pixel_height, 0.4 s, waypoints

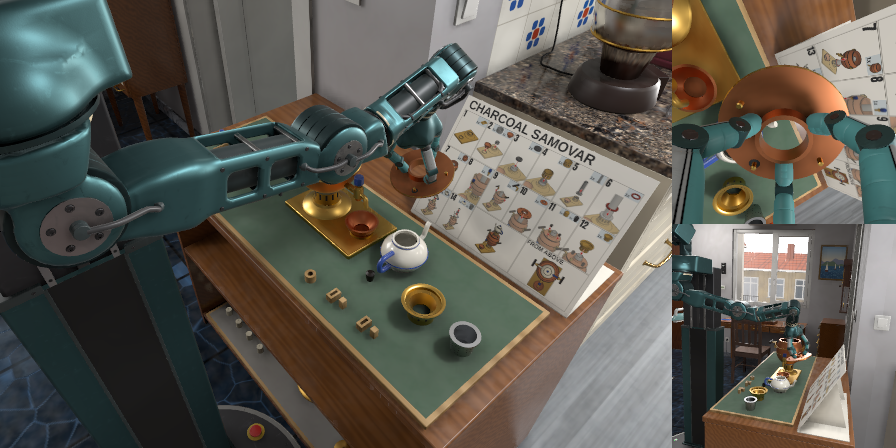R 173 573 811, 23 95 20, 95 -19 -23, 48, tips 0 -32 152, 28 16 152, -29 17 152. Base. Camera 778, 0 67 74, 100 0 0

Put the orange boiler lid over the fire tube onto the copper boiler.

R360108300491544532485t500516495i480489492m521488491 B500500500
